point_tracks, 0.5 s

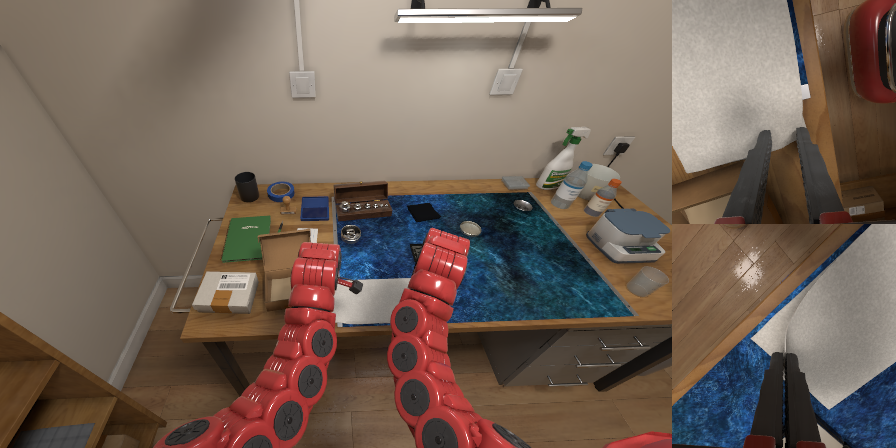R 231 218 806, -1 69 72, -70 -52 49, 2. L -30 251 815, 0 73 69, -10 68 -72, 24. Camera 1506, 0 -73 -69
0: (429.0, 277.7, 0.719)
1: (422.0, 304.4, 0.801)
2: (415.3, 299.2, 0.811)
10: (323.2, 288.0, 0.732)
11: (323.4, 320.0, 0.799)
12: (325.4, 305.6, 0.831)

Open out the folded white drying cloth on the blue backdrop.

0: (428.9, 277.6, 0.720)
1: (421.9, 304.3, 0.801)
2: (415.4, 299.2, 0.812)
10: (323.8, 285.4, 0.739)
11: (324.1, 315.7, 0.809)
12: (325.6, 304.8, 0.834)
